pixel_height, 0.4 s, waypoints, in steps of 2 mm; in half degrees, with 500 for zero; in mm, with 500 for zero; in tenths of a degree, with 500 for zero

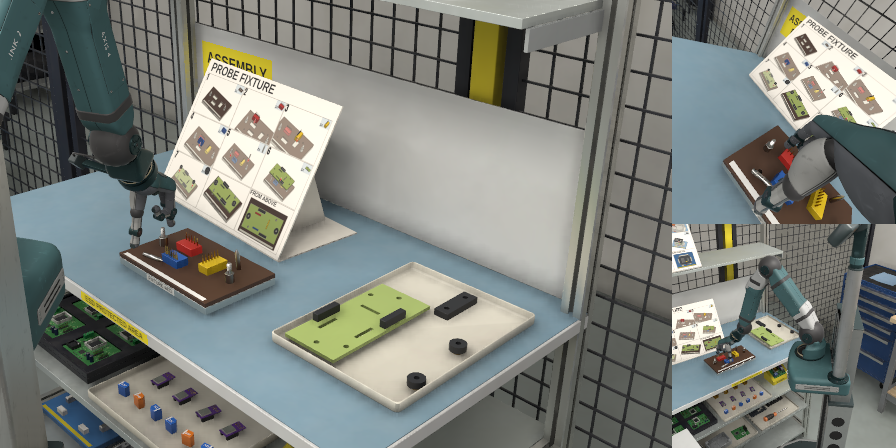R -308 675 1409, -11 99 6, 49 0 87, 54, tips 15 1 126, 14 96 126, 6 44 74. Base. Camera 1608, 1 42 91, 100 -1 0

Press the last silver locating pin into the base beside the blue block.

R152228466500500500514t500492497i501507498m500500500 B500500500
